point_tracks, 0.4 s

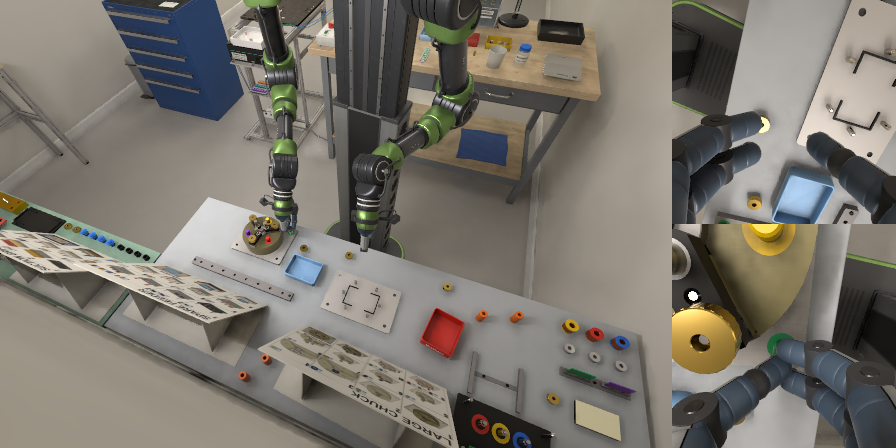R -162 9 1121, 5 57 82, 23 -80 55, 0, tips 0 -4 145, 12 4 146, -12 4 146. L 88 49 935, 5 57 82, -18 81 -56, 30, tips 0 24 145, 12 -23 146, -12 -22 147. Base. Camera 1808, -4 -58 -81
0: (282.7, 204.4, 1.023)
1: (288.1, 227.9, 1.115)
2: (289.8, 223.3, 1.126)
3: (0.000, -0.004, 0.145)
4: (0.012, 0.004, 0.146)
5: (-0.012, 0.004, 0.146)
10: (366.3, 215.6, 0.837)
11: (364.1, 247.1, 0.922)
12: (366.1, 232.8, 0.949)
13: (0.000, 0.024, 0.145)
14: (0.012, -0.023, 0.146)
15: (-0.012, -0.022, 0.147)
base: (0.000, 0.000, 0.000)

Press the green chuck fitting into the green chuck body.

0: (282.8, 205.7, 1.027)
1: (288.2, 228.9, 1.120)
2: (290.0, 224.3, 1.131)
3: (0.000, 0.001, 0.143)
4: (0.012, 0.000, 0.144)
5: (-0.012, -0.001, 0.145)
10: (366.3, 215.7, 0.837)
11: (364.1, 247.2, 0.921)
12: (366.2, 232.8, 0.949)
15: (-0.012, -0.023, 0.147)
